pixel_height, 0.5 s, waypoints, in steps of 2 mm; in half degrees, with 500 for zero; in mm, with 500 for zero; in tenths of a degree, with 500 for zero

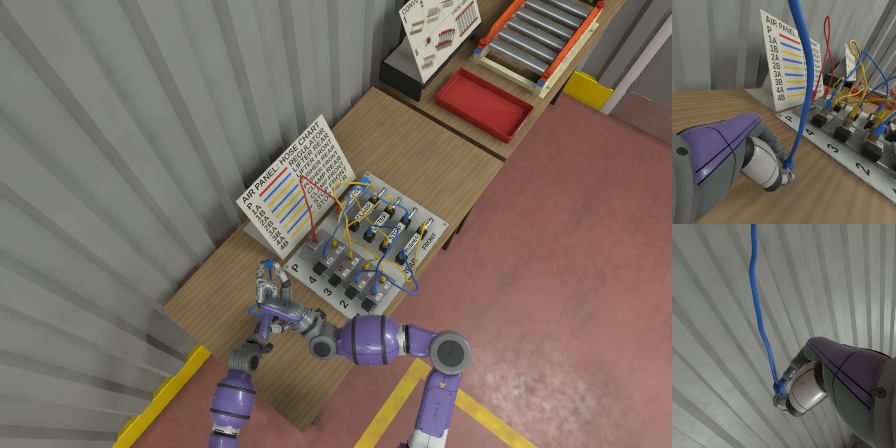R -180 1037 384, -11 -59 80, -99 0 -13, 3, tips 16 34 124, 17 59 126, 7 46 63, -10 43 56. L -186 1514 380, 70 67 25, 34 0 -94, 2, tips 15 -35 124, 16 -59 126, 7 -44 67, -10 -41 60. Base. Camera 2370, -2 90 43, 100 2 0

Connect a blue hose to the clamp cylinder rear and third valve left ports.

R268266663491500499497t501515495i502485495m500500500r500500500 L287317436500500500498t503473488i505526488m500500496r500498497 B500500500
